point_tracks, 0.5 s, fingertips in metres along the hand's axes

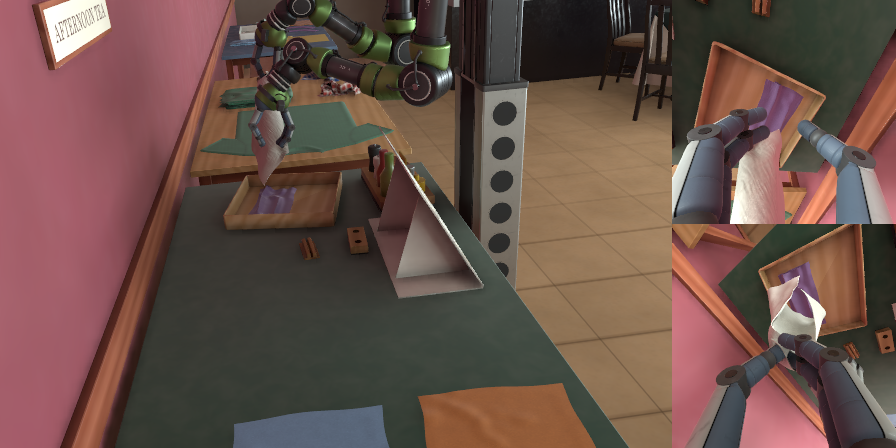R -199 -411 1765, -18 91 37, 92 28 -26, 0, tips 0 -4 146, 12 2 146, -12 4 148. L -173 -221 1677, -7 91 41, -96 5 -28, 32, tips 0 24 146, 12 -27 146, -12 -23 147. Base. Camera 743, -7 -90 -42
0: (270.0, 32.7, 1.721)
1: (261.0, 75.7, 1.768)
2: (267.3, 77.3, 1.763)
3 thumb: (0.000, -0.004, 0.146)
4 index: (0.012, 0.002, 0.146)
5 middle: (-0.012, 0.004, 0.148)
10: (271.5, 95.2, 1.628)
11: (260.6, 140.1, 1.670)
12: (279.7, 139.8, 1.684)
13 thumb: (0.000, 0.024, 0.146)
14 index: (0.012, -0.027, 0.146)
15 middle: (-0.012, -0.023, 0.147)
base: (0.000, 0.000, 0.000)

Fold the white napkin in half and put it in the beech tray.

0: (270.0, 32.7, 1.721)
1: (260.9, 75.7, 1.768)
2: (267.4, 77.3, 1.762)
3 thumb: (0.000, 0.016, 0.134)
4 index: (0.012, -0.012, 0.139)
5 middle: (-0.012, -0.015, 0.138)
10: (271.5, 94.3, 1.626)
11: (258.1, 139.4, 1.666)
12: (282.1, 139.0, 1.684)
13 thumb: (0.000, 0.031, 0.145)
14 index: (0.012, -0.031, 0.147)
15 middle: (-0.012, -0.030, 0.147)
